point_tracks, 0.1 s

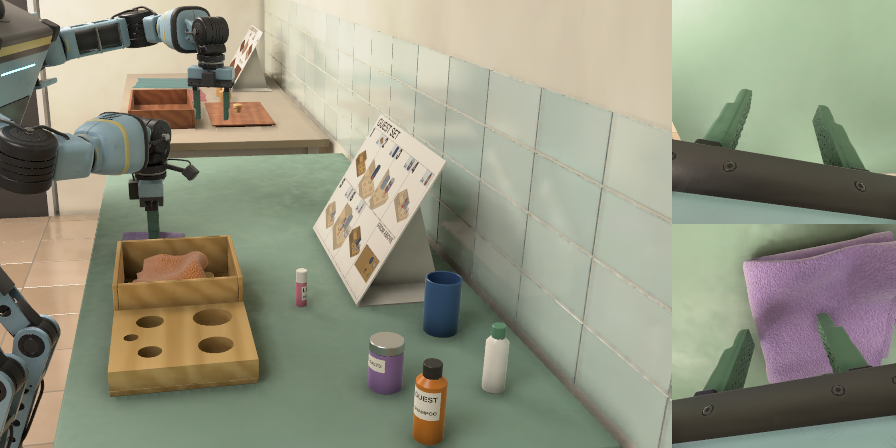R -383 17 1627, -2 94 33, 21 32 -92, 62. L -317 -280 1975, -3 94 33, 100 4 -3, 61. Base. Camera 1391, 2 -95 -33
0: (149.9, 176.1, 1.588)
1: (153.4, 224.6, 1.665)
2: (153.0, 237.7, 1.589)
10: (210.1, 66.1, 1.936)
11: (226.9, 114.2, 1.974)
12: (195.4, 112.9, 1.976)
base: (0.000, 0.000, 0.000)

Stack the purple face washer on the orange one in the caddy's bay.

0: (150.0, 177.5, 1.589)
1: (153.5, 226.0, 1.666)
2: (153.1, 239.1, 1.590)
